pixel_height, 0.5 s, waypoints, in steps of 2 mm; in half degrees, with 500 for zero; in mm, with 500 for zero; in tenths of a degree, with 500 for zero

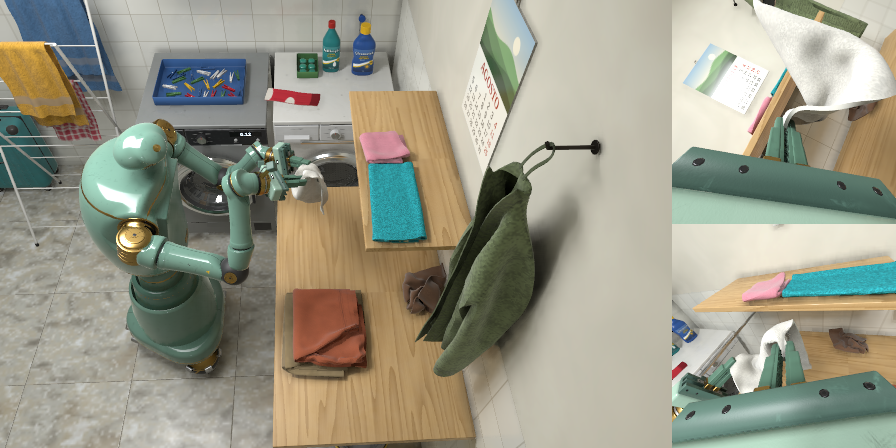R -69 1162 1047, 84 35 41, 44 0 -90, 6. L -59 1267 1218, 87 -23 -44, 12 96 -26, 3. Base. Camera 2450, 3 80 60, 100 -3 0

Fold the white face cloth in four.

R298191626501490498499 L302157603538509494498 B500500500
